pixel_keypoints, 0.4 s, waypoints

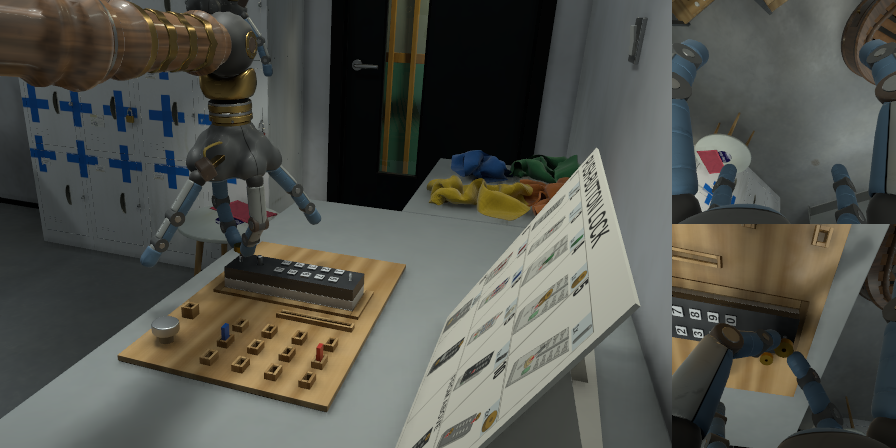R -143 26 854, 1 93 37, -59 -29 75, 18, tips 0 -19 178, 138 0 164, 0 19 178, -132 0 168. L -264 -355 1287, -3 94 34, -7 34 -94, 195, tips 0 110 179, 110 0 179, 0 -110 179, -110 0 179. Camera 402, 3 -94 -34

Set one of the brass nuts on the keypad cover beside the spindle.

R398411501408529507401522494t500502499i500500500m500497499r500500500 L381181500
